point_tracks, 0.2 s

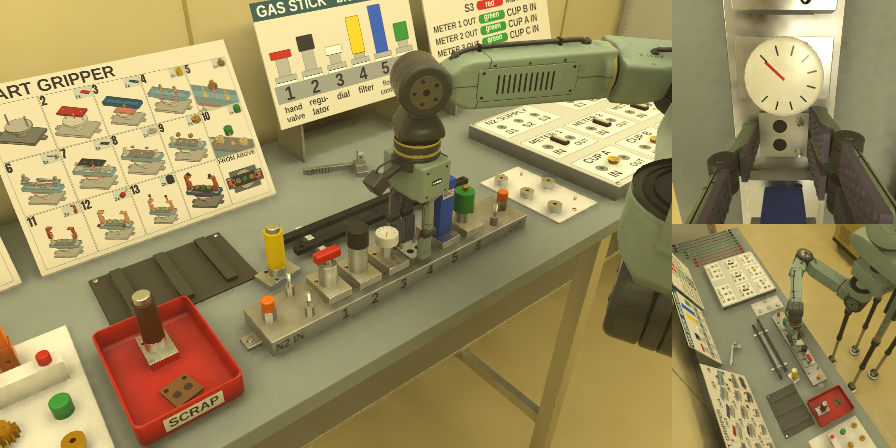R 116 26 831, 4 83 55, -57 -43 70, 37. Base. Camera 526, -4 -84 -55
0: (414.8, 169.9, 0.765)
1: (424.3, 248.7, 0.811)
2: (399.2, 231.6, 0.851)
base: (0.000, 0.000, 0.000)

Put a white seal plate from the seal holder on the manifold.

0: (414.8, 169.9, 0.765)
1: (428.0, 251.1, 0.806)
2: (396.1, 229.4, 0.856)
